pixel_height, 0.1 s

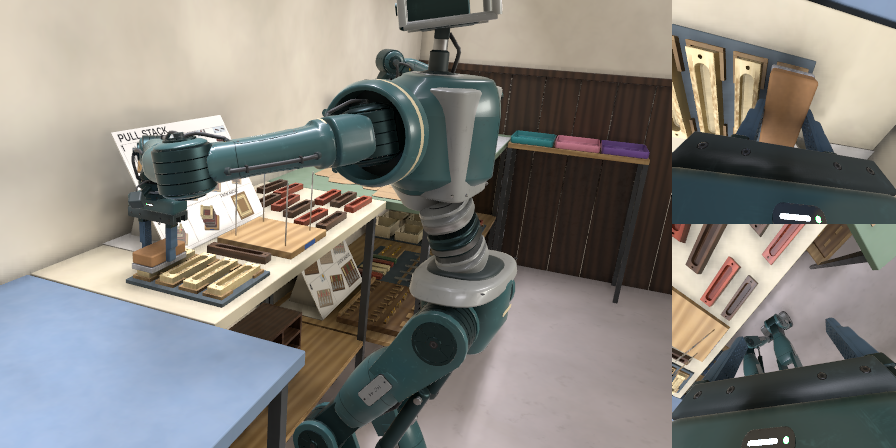R 144 261 1597, 0 100 2, 83 -1 56, 110. L -335 441 1133, 0 100 0, -92 0 39, 49. Base. Camera 493, 2 30 95, 100 -6 0

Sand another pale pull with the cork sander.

R382140232500500500500 L154253055500500500488 B500500500
